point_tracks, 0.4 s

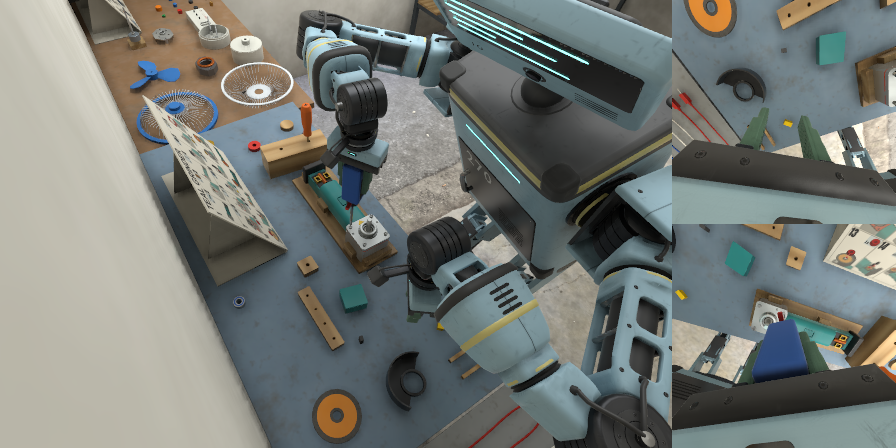R 39 -87 844, -2 59 81, -89 -38 25, 42. L 146 154 752, -3 59 81, 9 -80 59, 42. Base. Camera 861, 3 -59 -81
0: (357.1, 139.7, 0.747)
1: (366.4, 187.5, 0.836)
2: (340.3, 177.3, 0.851)
10: (424.8, 273.2, 0.655)
11: (411.1, 289.1, 0.771)
12: (412.0, 319.1, 0.734)
base: (0.000, 0.000, 0.000)

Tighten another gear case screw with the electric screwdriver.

0: (366.0, 122.8, 0.709)
1: (365.5, 171.2, 0.804)
2: (356.3, 167.7, 0.809)
10: (425.2, 273.1, 0.655)
11: (411.4, 289.1, 0.770)
12: (412.3, 319.0, 0.734)
